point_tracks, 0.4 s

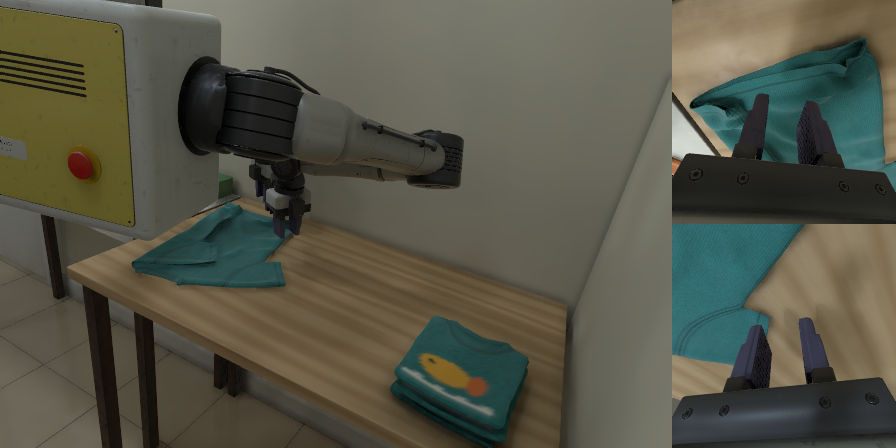R -119 13 1063, -11 89 45, 81 -18 55, 30. L -201 -85 1269, -10 87 48, 62 43 -66, 30. Base. Camera 533, 12 -91 -40
0: (288.6, 182.2, 1.009)
1: (276.6, 230.4, 1.049)
2: (294.6, 226.5, 1.077)
10: (266.3, 153.9, 1.212)
11: (269.5, 196.8, 1.252)
12: (260.7, 190.1, 1.285)
base: (0.000, 0.000, 0.000)

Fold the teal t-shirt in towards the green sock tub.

0: (287.6, 190.3, 0.978)
1: (273.9, 239.3, 1.018)
2: (294.0, 236.9, 1.040)
10: (278.5, 157.8, 1.202)
11: (282.9, 200.5, 1.245)
12: (270.3, 194.8, 1.270)
